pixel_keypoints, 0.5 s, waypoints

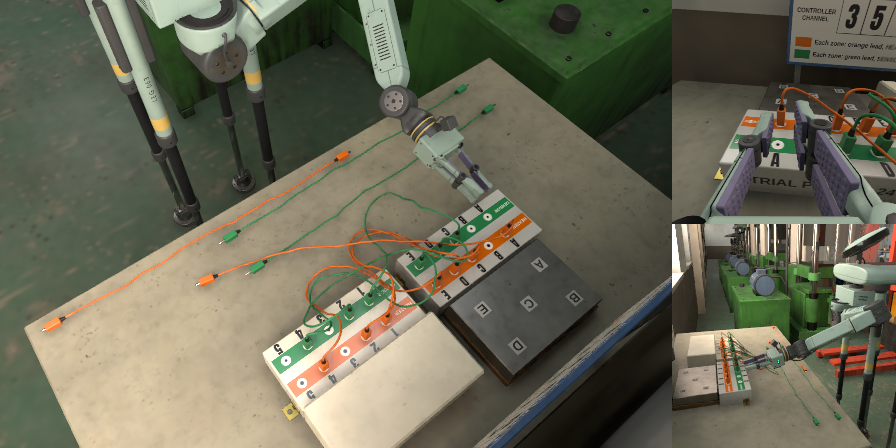R 288 -75 1078, 63 75 -22, -76 52 -38, 21. Base. Camera 1009, 1 -52 -86

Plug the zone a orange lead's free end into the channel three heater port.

R543408471594449502589463487
